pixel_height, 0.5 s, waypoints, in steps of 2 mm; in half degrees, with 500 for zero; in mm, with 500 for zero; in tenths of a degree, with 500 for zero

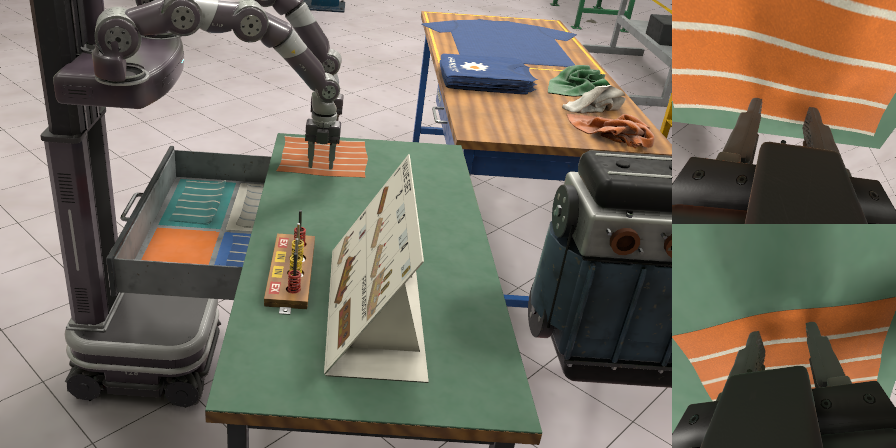R 9 884 1842, -1 100 0, -100 -1 4, 46. L 18 881 2048, -1 100 0, -100 -1 4, 46. Base. Camera 1732, 3 51 86, 100 -6 0

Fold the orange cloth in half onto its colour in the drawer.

R320166418499500499500 L324136418500499498500 B500500500
